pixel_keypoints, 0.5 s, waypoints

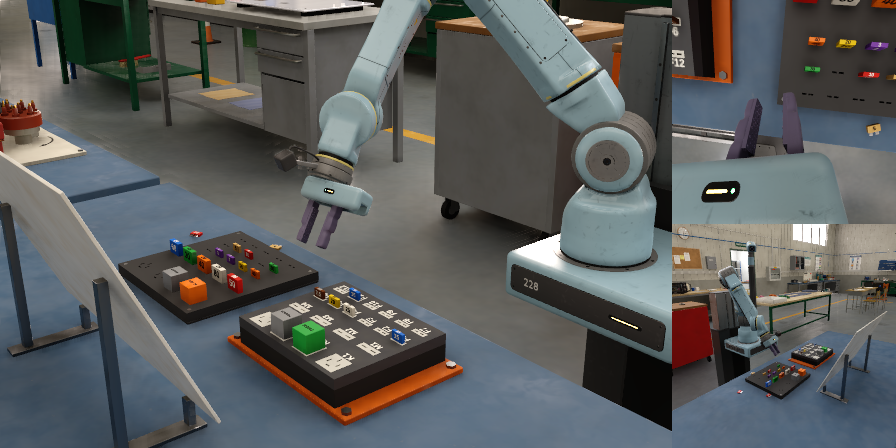R -44 16 1287, -35 93 -12, -80 -23 55, 26. Base. Camera 537, -2 -94 -35

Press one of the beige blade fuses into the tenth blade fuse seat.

R444393550452504584430497580 B500500500
